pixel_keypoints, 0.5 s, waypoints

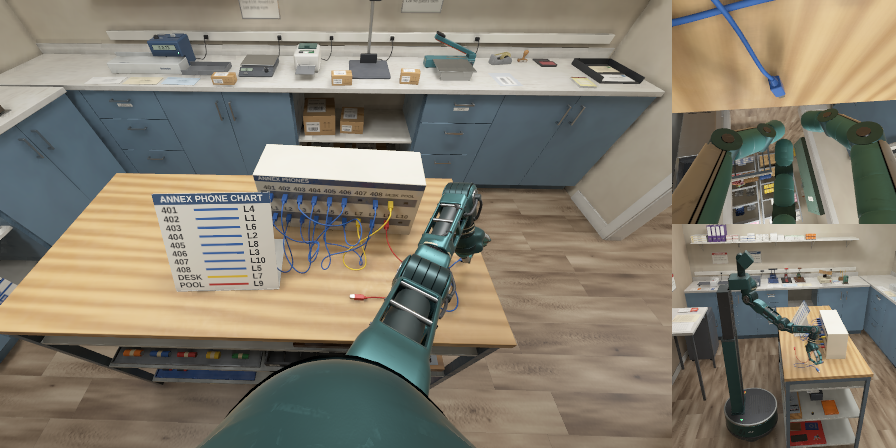R 403 74 782, 56 31 77, 25 -95 20, 18, tips 0 -8 153, 24 14 153, -14 8 153. Base. Head 0 50. Camera 721, 0 -64 -77

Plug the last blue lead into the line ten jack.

R623527526629553522631531524t500499500i500500500m500500500 B500500500
